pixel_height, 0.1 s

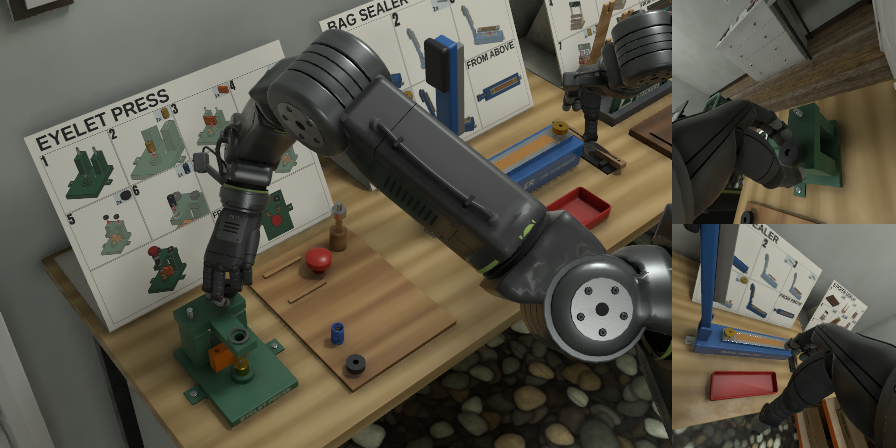R 339 660 909, 0 100 0, -5 0 100, 81, tips 13 -10 103, 18 89 104, 3 89 105, -11 90 102, -24 88 86. L -137 825 761, 0 100 0, 30 0 95, 36, tips 13 -14 105, 20 -63 106, 6 -63 106, -8 -34 56, -18 -32 50. Base. Camera 939, 1 68 73, 100 -1 0

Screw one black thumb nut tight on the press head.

R579125279 L226284114500500500491t500495500i500506500m500506500r500500500l500500499 B500500500
